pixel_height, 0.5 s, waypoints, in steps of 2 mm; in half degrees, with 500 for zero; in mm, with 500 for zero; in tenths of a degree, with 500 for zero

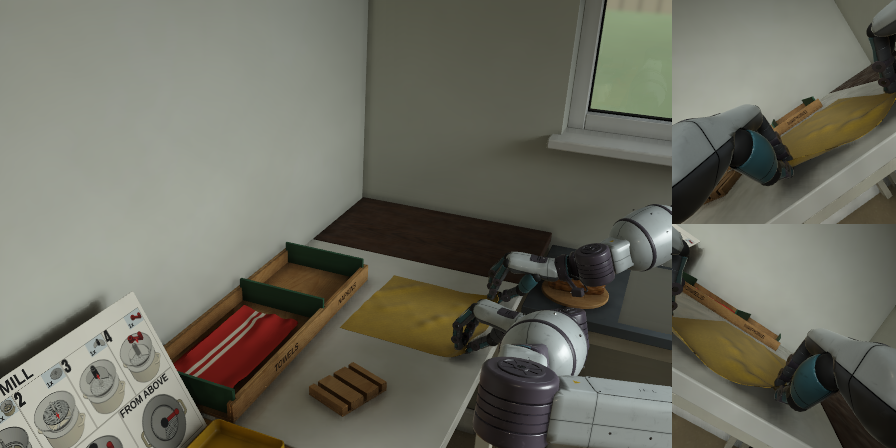R 416 926 1664, -51 83 22, -76 -56 33, 0, tips 22 46 154, 30 63 155, 5 61 154. L 307 928 1443, -47 83 31, 69 56 -46, 0, tips 21 -45 154, 29 -63 155, 6 -63 156. Base. Camera 1803, 1 41 91, 100 -1 0

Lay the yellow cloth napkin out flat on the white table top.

R499295437t501517494i499488495m501496498 L470343437500500500501t502480493i500512496m501507496 B500500500
